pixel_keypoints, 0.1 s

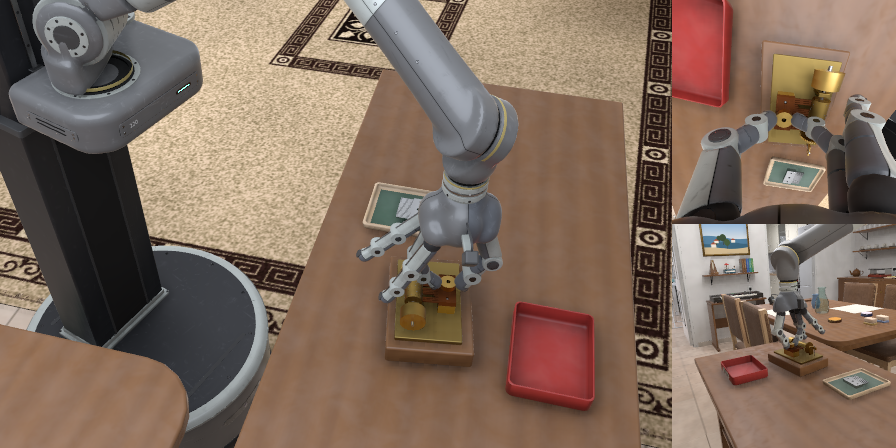R 170 81 1078, 0 72 69, -100 -3 2, 18, tips 0 -21 176, 30 93 179, 0 20 178, -30 127 155. Camera 898, 0 -72 -69

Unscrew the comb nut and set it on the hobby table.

R621490500618577501603577499t500512496i500506497m500483494r500500500
